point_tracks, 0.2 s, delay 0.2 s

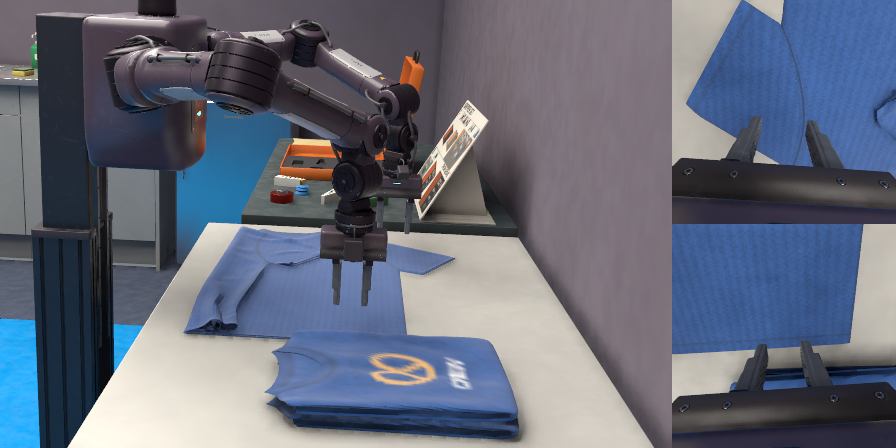R 25 125 1540, -5 97 26, 100 5 0, 36. L 129 8 2020, -5 97 25, -100 -5 0, 50. Base. Camera 1387, 4 -97 -26
0: (353.4, 228.7, 1.509)
1: (333.2, 295.4, 1.540)
2: (366.0, 297.1, 1.540)
10: (395.9, 174.2, 1.989)
11: (377.0, 225.8, 2.020)
12: (408.0, 227.3, 2.020)
base: (0.000, 0.000, 0.000)

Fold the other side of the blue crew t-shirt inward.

0: (356.3, 228.6, 1.509)
1: (332.1, 295.1, 1.540)
2: (373.1, 297.1, 1.539)
10: (400.0, 173.6, 1.989)
11: (381.2, 225.3, 2.019)
12: (412.2, 226.7, 2.019)
